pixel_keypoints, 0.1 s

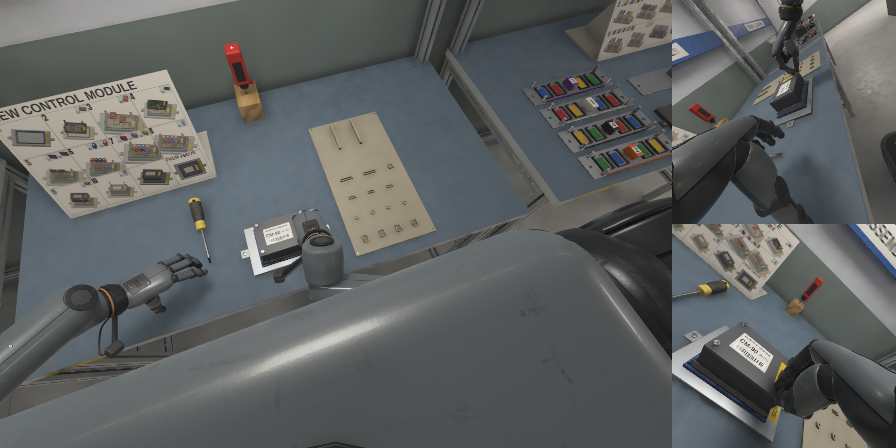R -71 34 742, 1 31 95, -32 -90 30, 0, tips 17 40 123, 24 55 124, 6 56 124, -13 41 60. L -374 156 715, 9 30 95, -65 74 -17, 96, tips 17 16 120, 29 -109 121, 6 -110 123, -18 -110 119. Base. Head -20 66. Camera 1637, 0 -40 -91

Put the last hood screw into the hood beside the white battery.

R466496500473526499470511502t500494500i500505500m500504500r500499505 L311586500t500500500i500500500m500500500r500500500 E500500
